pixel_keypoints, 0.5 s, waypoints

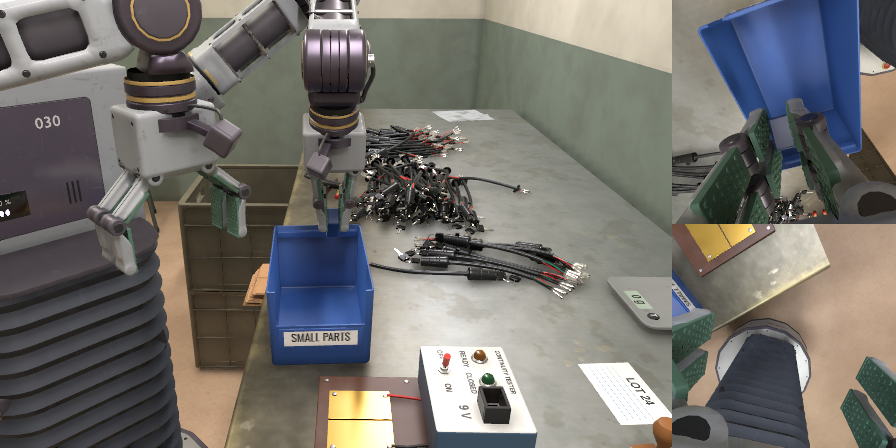R -162 24 599, 0 92 39, -72 27 -64, 112. L -4 -18 844, -1 77 64, -100 2 -4, 17. Camera 521, 0 -92 -39

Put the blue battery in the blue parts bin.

R330364499396508499282564499 L484424530474502550492502550
